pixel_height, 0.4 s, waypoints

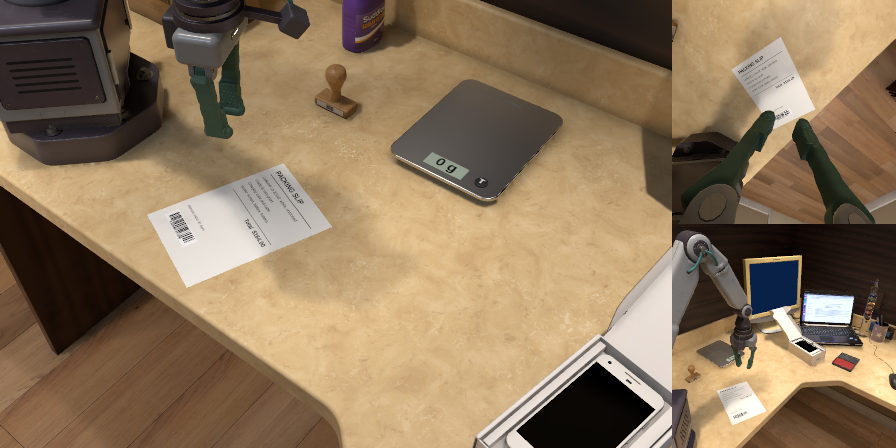R -125 502 634, 0 100 0, -25 0 -97, 24. Camera 693, 0 73 68, 100 1 0

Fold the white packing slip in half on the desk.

R227144134500552499500
